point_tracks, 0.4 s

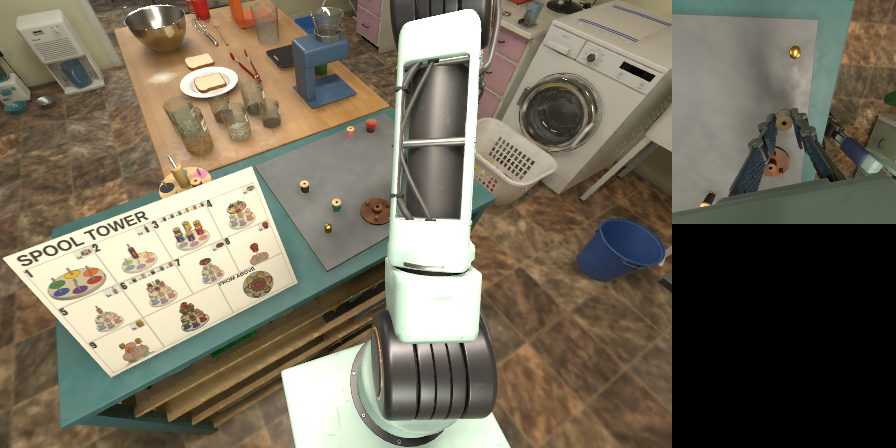R 253 -124 839, 1 58 81, 76 53 -38, 25. Base. Head -18 54. Camera 696, 0 -58 -81
0: (439.7, 142.4, 0.742)
1: (420.6, 173.6, 0.848)
2: (435.1, 181.4, 0.831)
base: (0.000, 0.000, 0.000)
head: (-0.307, 0.949)

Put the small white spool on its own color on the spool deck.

0: (401.9, 133.1, 0.726)
1: (388.6, 166.9, 0.830)
2: (400.2, 173.2, 0.816)
